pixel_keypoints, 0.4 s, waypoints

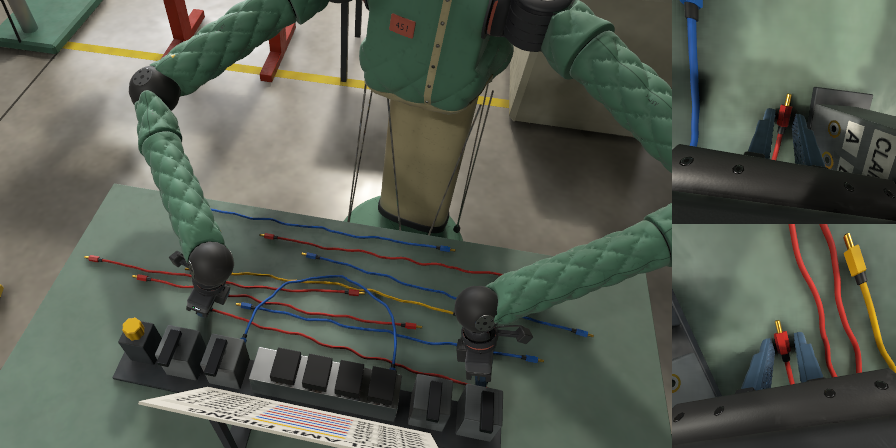R -300 189 1262, -25 53 81, 30 -76 58, 25. L 304 335 1144, 17 84 52, -29 54 -79, 22. Base. Camera 1991, 0 -61 -79

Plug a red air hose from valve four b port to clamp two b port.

R373588500367628505372614496 L642677502644746509645734494 B500500500
